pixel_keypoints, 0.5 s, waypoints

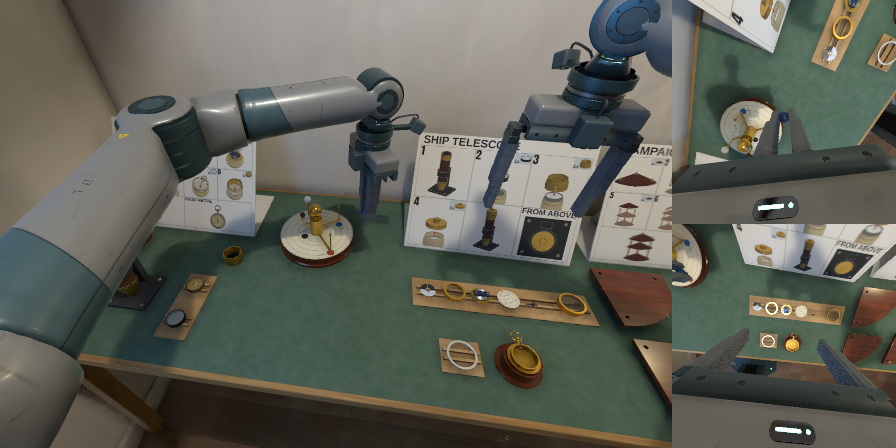R 325 -34 511, 0 74 67, 99 11 -13, 128. L 71 -29 702, 0 75 66, 35 62 -70, 17. Base. Head 10 42. Camera 623, 0 -74 -67

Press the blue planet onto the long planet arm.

R732366501648460500744475500 L505382623506449621503442602 B500500500 E499500
